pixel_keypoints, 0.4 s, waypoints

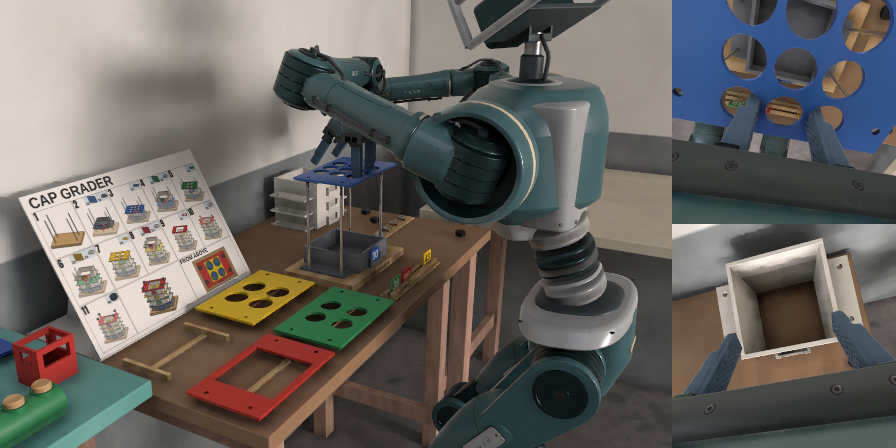R -25 -178 1776, -48 69 54, 52 -28 81, 92. L 58 -110 1443, 1 95 32, 50 -28 82, 45. Base. Camera 584, 0 -95 -32

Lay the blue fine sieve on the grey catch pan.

R512344500 L526344502531424499519432505
